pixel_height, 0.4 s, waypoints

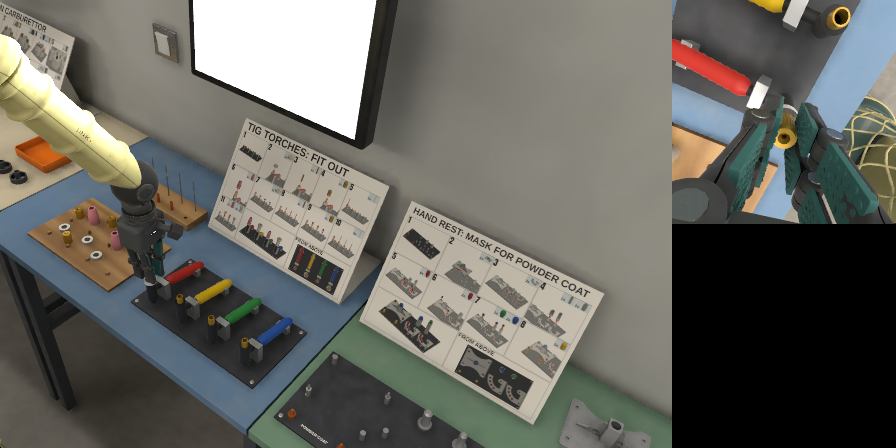R -310 912 882, 1 100 0, -44 1 -90, 14. Base. Camera 1026, 6 64 76, 100 -10 0

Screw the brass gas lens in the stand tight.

R148268114500500500510 B501500500
